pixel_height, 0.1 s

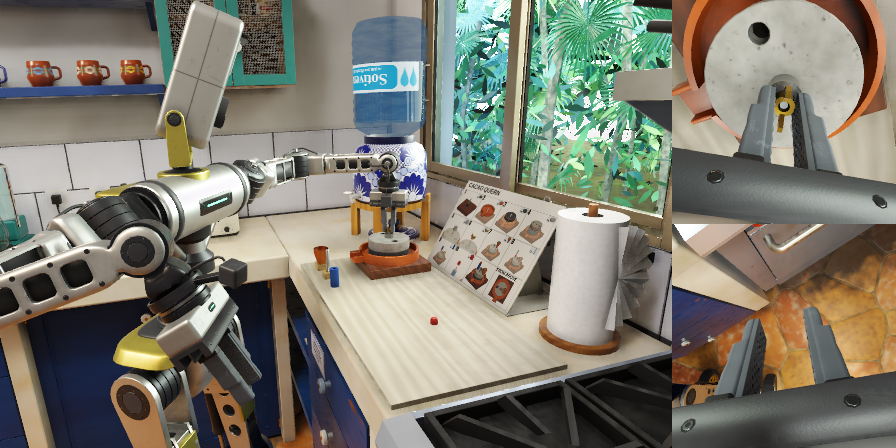R -123 335 483, 50 86 -3, -5 0 -100, 31. L 153 392 1356, 0 100 1, 95 0 -31, 15. Base. Camera 531, -1 27 96, 100 4 0

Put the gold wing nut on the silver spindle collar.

R246382196 L388228137500542500485 B500500500
